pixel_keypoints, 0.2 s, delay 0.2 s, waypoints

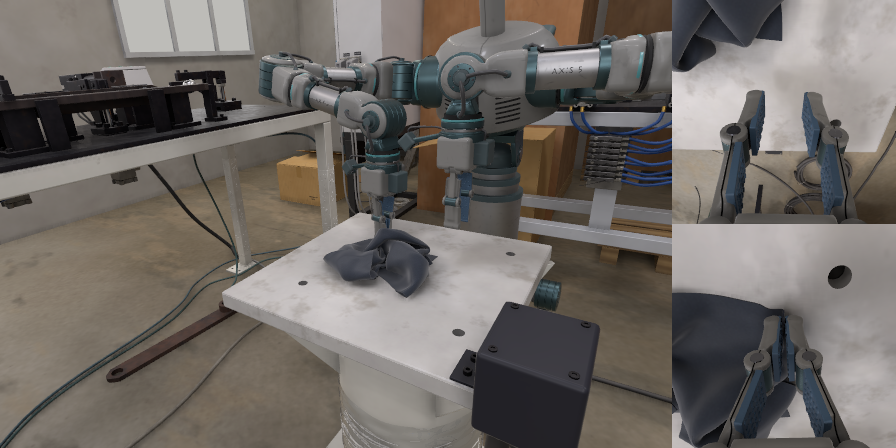R 94 16 799, 5 94 35, 73 -27 62, 2. L 203 -14 673, 6 94 35, 61 -31 73, 30. Base. Camera 987, -7 -93 -36

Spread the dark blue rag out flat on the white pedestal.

R546421502542512503549509498 L623379499625480500614493500 B500500500
